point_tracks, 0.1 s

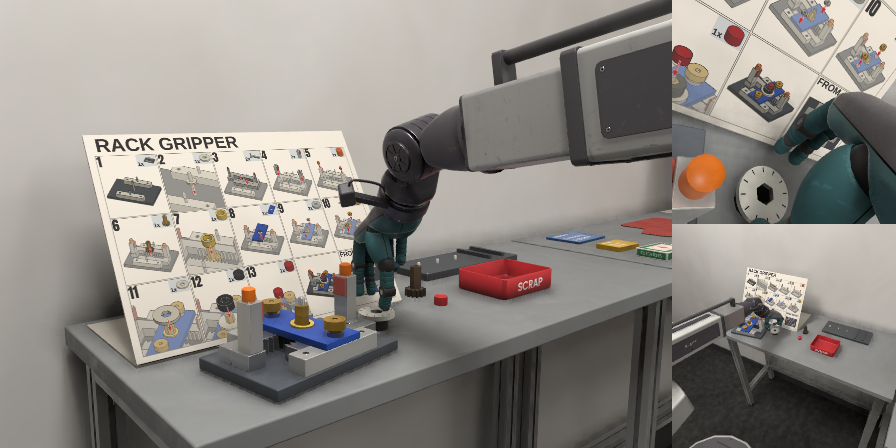R 52 94 853, 1 99 16, -30 -15 94, 57, tips 14 12 122, 24 83 123, 6 83 123, -8 31 78, -18 32 70. Camera 280, -1 -99 -16
0: (373.2, 204.7, 0.834)
1: (383.4, 299.1, 0.817)
2: (363.6, 284.9, 0.889)
3: (0.014, 0.012, 0.122)
4: (0.024, 0.083, 0.123)
5: (0.006, 0.083, 0.123)
6: (-0.008, 0.031, 0.078)
7: (-0.018, 0.032, 0.070)

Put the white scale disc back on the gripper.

0: (373.8, 207.3, 0.834)
1: (383.7, 301.6, 0.817)
2: (364.0, 287.1, 0.890)
3: (0.015, 0.012, 0.122)
